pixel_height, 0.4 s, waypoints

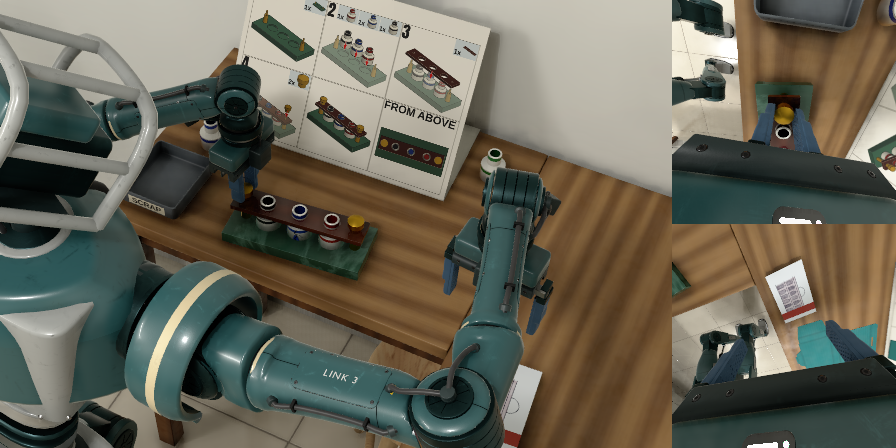R 224 1170 879, 0 100 0, 85 0 -52, 110. L -123 1324 1223, 0 100 0, 53 0 85, 26. Base. Camera 1412, 1 76 65, 100 -2 0

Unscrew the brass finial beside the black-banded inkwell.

R490303242 L244187087500500500515 B500499500
